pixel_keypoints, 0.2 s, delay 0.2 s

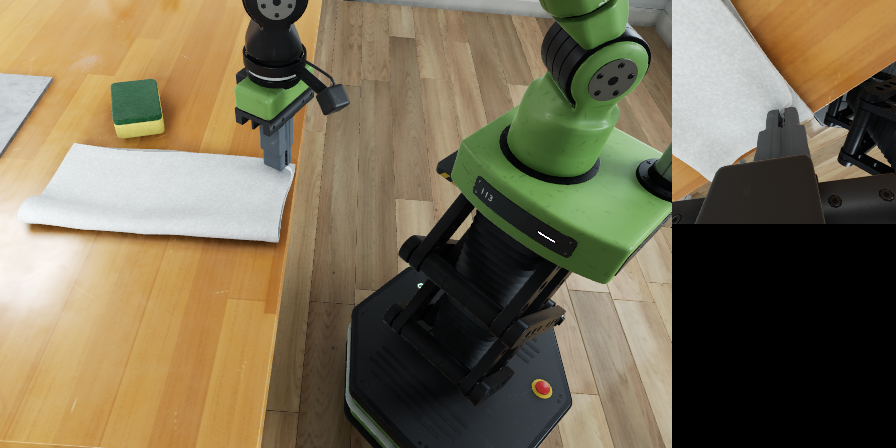R -76 -88 699, -6 67 74, 50 -62 60, 4. Camera 1410, 7 -67 -74

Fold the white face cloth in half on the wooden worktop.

R440285508431419496452389518
